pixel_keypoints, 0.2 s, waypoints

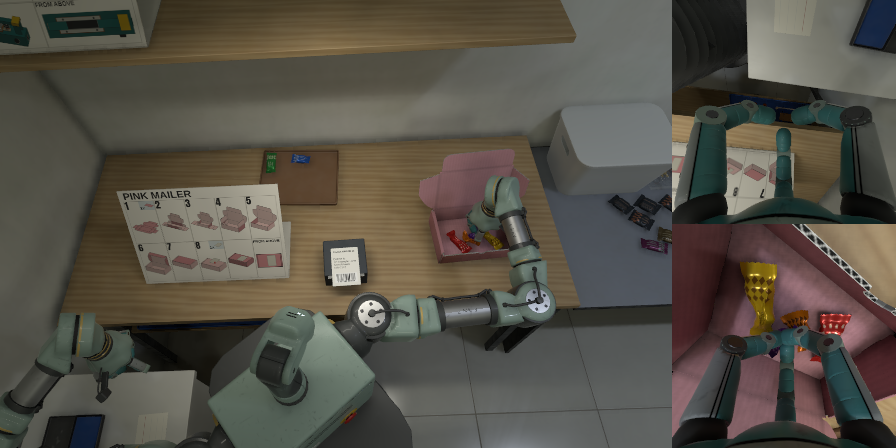R 421 22 1310, 3 43 90, -99 13 -3, 2, tips 0 -8 144, 7 -1 142, -7 9 145. L -476 325 1026, 4 50 86, -76 57 -30, 21, tips 0 18 132, 16 -10 133, -16 -9 133. Base. Camera 1192, -4 -50 -86

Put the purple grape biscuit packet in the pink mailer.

R652483498642510498638510498t500496500i501504500m501495496 L271687500289714501303699499t500499500i500500500m499500500 B500500500
